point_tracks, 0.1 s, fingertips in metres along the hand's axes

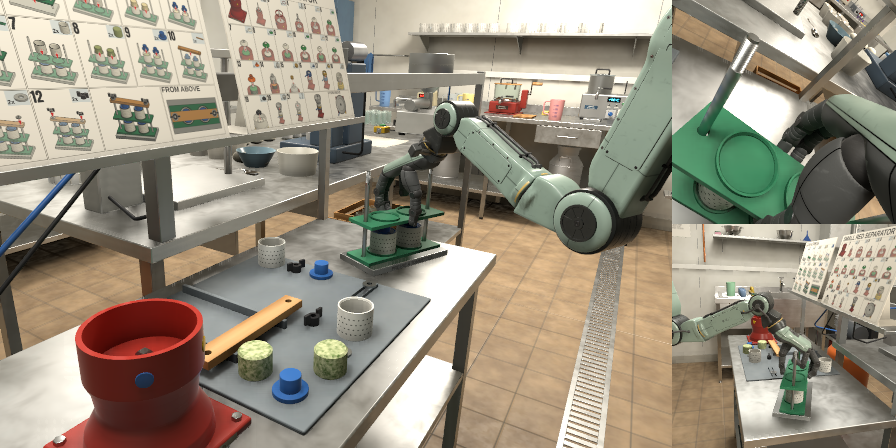R 144 -26 1143, -3 94 33, -59 -28 75, 74, tips 19 8 149, 31 101 150, 8 101 150, -14 52 68. Base. Camera 442, 4 -95 -31
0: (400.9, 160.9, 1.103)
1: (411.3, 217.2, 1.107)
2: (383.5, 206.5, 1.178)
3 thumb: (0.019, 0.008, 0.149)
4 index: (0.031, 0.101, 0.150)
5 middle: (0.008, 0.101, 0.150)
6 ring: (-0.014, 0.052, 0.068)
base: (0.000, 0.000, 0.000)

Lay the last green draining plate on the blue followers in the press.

0: (400.9, 160.7, 1.103)
1: (411.5, 217.0, 1.107)
2: (383.4, 206.2, 1.178)
3 thumb: (0.019, 0.007, 0.149)
4 index: (0.031, 0.102, 0.150)
5 middle: (0.008, 0.102, 0.150)
